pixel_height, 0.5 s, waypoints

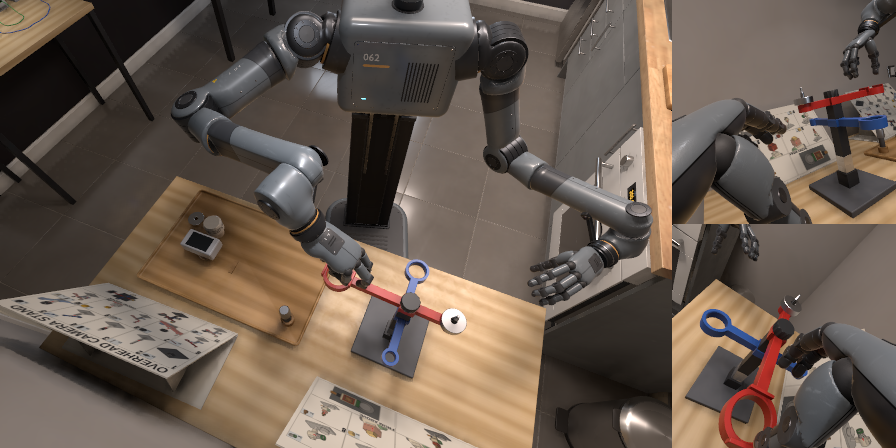R 20 655 286, 2 100 -1, 86 -2 -51, 71, tips 17 3 123, 28 90 125, 6 91 124, -13 40 67. L 472 767 310, -74 67 -9, 47 61 64, 96, tips 17 13 122, 29 -106 123, 6 -107 125, -18 -107 121. Base. Camera 976, 1 86 51, 100 -1 0

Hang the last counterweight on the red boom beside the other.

R270240257501443501499t500500500i500500500m500500500r500500499 L535277209500500500500 B500500500
